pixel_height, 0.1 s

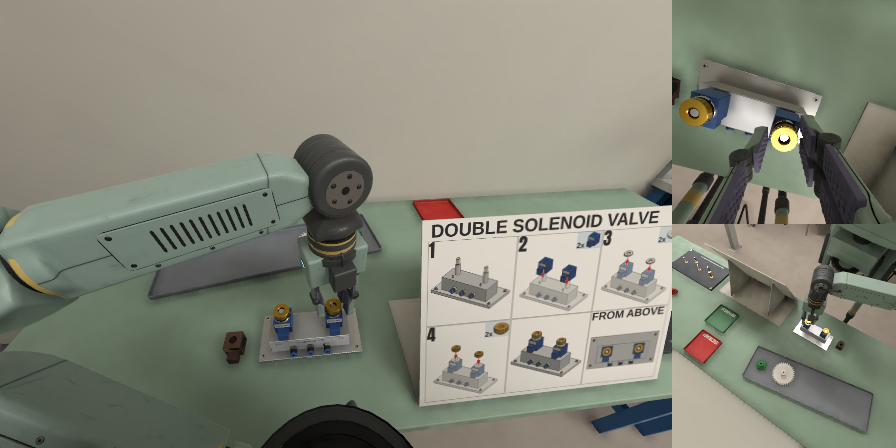R -5 370 231, 0 100 0, 93 0 38, 33. Base. Camera 475, 0 64 77, 100 0 0

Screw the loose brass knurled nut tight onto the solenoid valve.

R332302105500501500500 B500500500
